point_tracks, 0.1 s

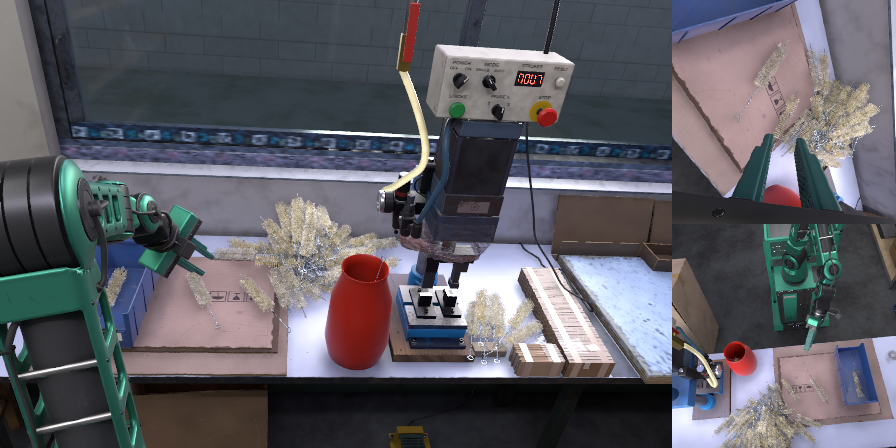R -290 84 1129, 19 36 91, 47 -85 23, 28. Camera 929, 8 -85 -52
0: (175.2, 243.9, 1.019)
1: (195.5, 271.3, 1.123)
2: (207.2, 252.0, 1.134)

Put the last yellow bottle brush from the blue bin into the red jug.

0: (157.6, 246.1, 1.022)
1: (175.2, 273.2, 1.126)
2: (190.2, 256.0, 1.137)
